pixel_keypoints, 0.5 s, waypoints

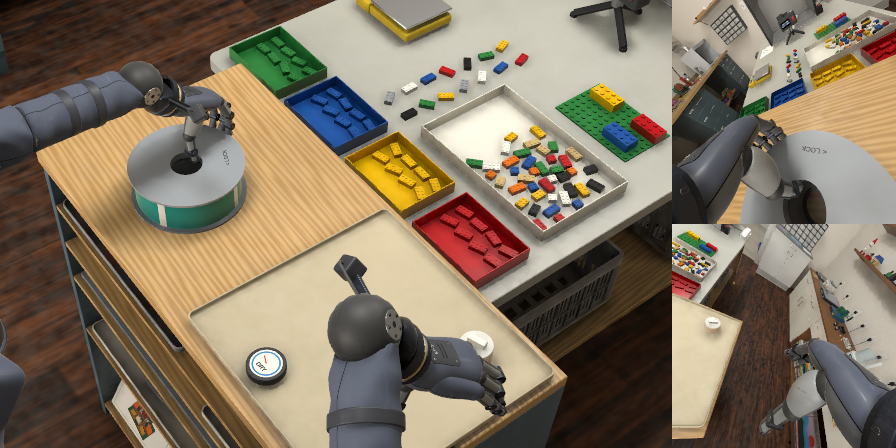R 118 204 1240, -3 67 74, 95 -21 22, 96, tips 15 -12 123, 21 106 124, 4 106 125, -13 107 122, -28 104 102. L -217 -142 1861, 7 68 73, -60 61 -51, 66, tips 15 -6 124, 20 -87 126, 3 -88 125, -13 -83 121, -28 -85 109. Camera 2218, 3 -67 -74

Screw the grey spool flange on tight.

R611669500 L373304495365398499401375489t501486499i501507500m500504500r500502500l500500500
